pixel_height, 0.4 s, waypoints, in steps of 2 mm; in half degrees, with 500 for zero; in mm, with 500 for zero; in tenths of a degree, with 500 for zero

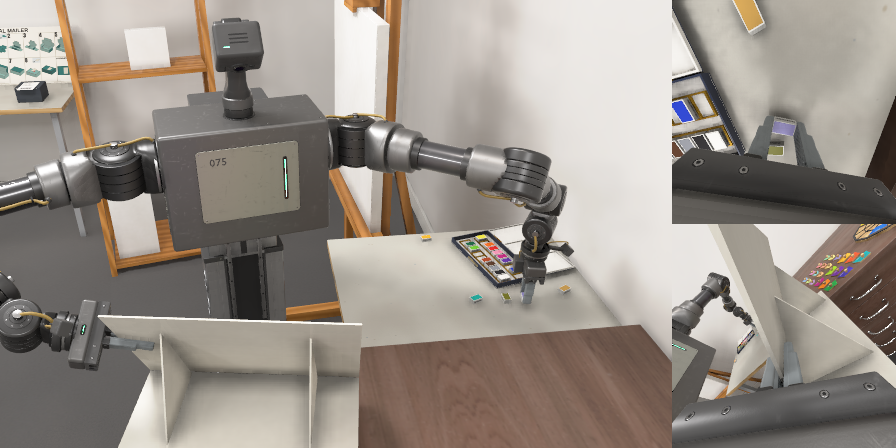R -332 733 825, 96 27 11, -4 50 -86, 3. L 493 971 1276, 0 100 0, -12 0 -99, 29. Base. Camera 1798, 0 51 86, 100 0 0

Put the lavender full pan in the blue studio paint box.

R146340533500500498497 L521276424504542504495 B500500500
